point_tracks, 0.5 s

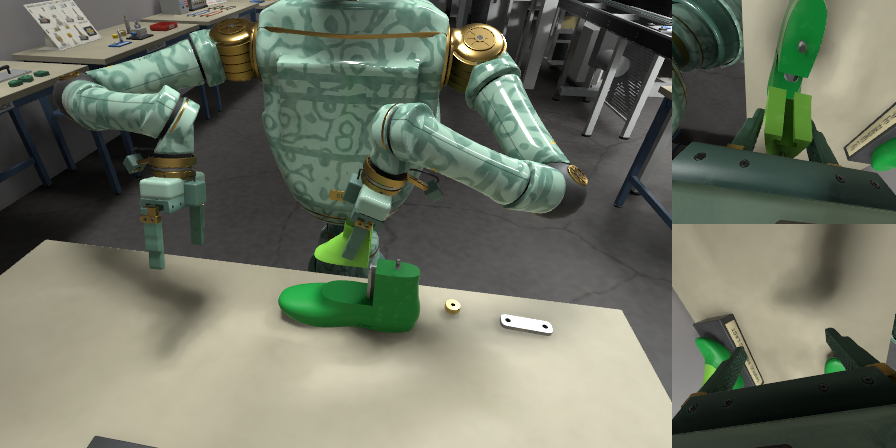R -258 40 659, -4 96 27, 18 -26 95, 110. L 29 28 677, -32 74 59, -19 56 -81, 54. Base. Camera 597, 0 -82 -58
0: (173.2, 174.8, 0.627)
1: (154.0, 261.1, 0.597)
2: (197.7, 236.1, 0.720)
10: (378.9, 182.6, 0.606)
11: (348.3, 253.0, 0.648)
12: (355.2, 227.1, 0.707)
base: (0.000, 0.000, 0.000)

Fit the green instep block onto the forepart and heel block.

0: (173.4, 174.7, 0.627)
1: (154.2, 261.0, 0.597)
2: (197.9, 236.0, 0.720)
10: (387.5, 195.1, 0.616)
11: (356.4, 261.3, 0.662)
12: (361.7, 238.5, 0.713)
